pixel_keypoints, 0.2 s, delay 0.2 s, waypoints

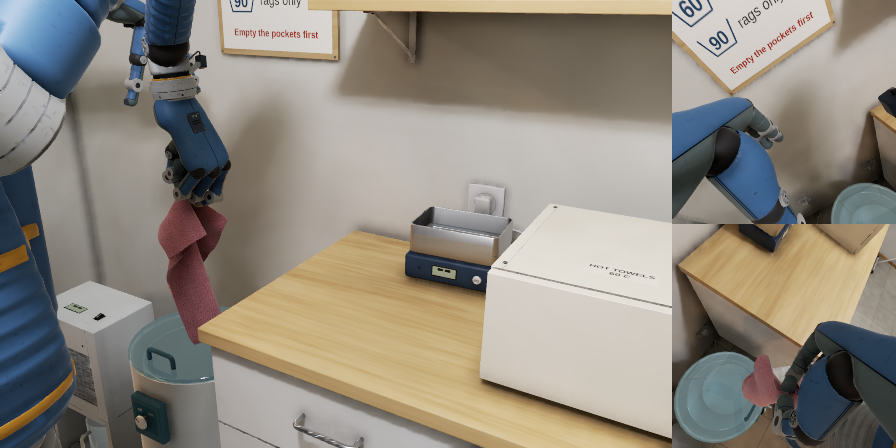R -319 -58 1325, -43 70 57, 73 64 -24, 0, tips 30 62 176, 33 89 177, 11 72 101, -19 69 90. L -398 -307 1449, 1 93 36, -53 31 -79, 154, tips 26 17 196, 37 -167 198, 7 -168 200, -22 -169 194. Camera 600, -1 -93 -36

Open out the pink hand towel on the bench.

R366392500345453500351462500t500509496i501494497m500500500r500500500 L321219500298308500354292500
